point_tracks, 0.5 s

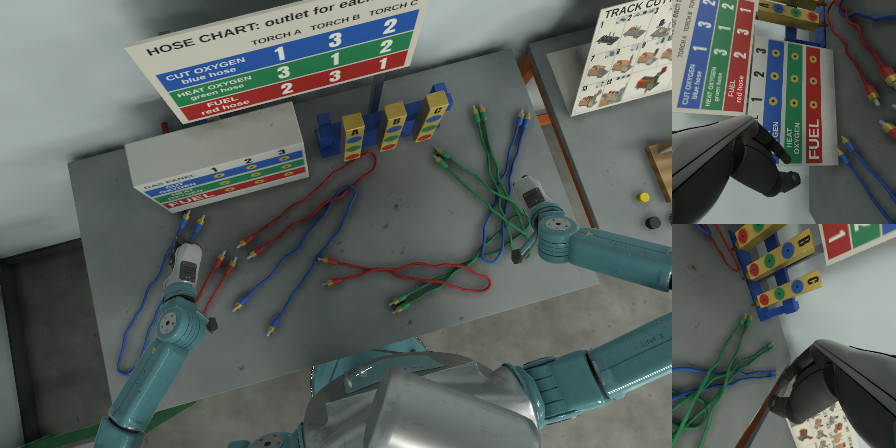R 435 -61 1113, 43 -1 90, -40 -90 18, 5, tips 16 32 123, 16 60 124, 6 44 73. L -352 58 1100, -56 -23 80, -35 94 3, 7, tips 15 -31 125, 15 -63 126, 6 -44 75. Base. Camera 1274, 0 -19 -98
0: (525.3, 193.3, 1.004)
1: (532.7, 200.5, 1.110)
2: (527.4, 190.4, 1.115)
3: (0.016, 0.032, 0.123)
4: (0.016, 0.060, 0.124)
5: (0.006, 0.044, 0.073)
10: (193.6, 265.6, 1.005)
11: (173.3, 255.0, 1.101)
12: (177.5, 243.5, 1.100)
13: (0.015, -0.031, 0.125)
14: (0.015, -0.063, 0.126)
15: (0.006, -0.044, 0.075)
base: (0.000, 0.000, 0.000)

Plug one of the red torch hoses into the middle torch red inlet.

0: (532.5, 195.0, 0.965)
1: (534.3, 180.3, 1.071)
2: (521.6, 174.1, 1.073)
3: (0.015, 0.029, 0.124)
4: (0.015, 0.064, 0.125)
5: (0.006, 0.044, 0.074)
10: (235.0, 239.1, 1.069)
11: (219.9, 238.1, 1.175)
12: (225.7, 228.1, 1.179)
14: (0.015, -0.062, 0.126)
15: (0.006, -0.044, 0.074)
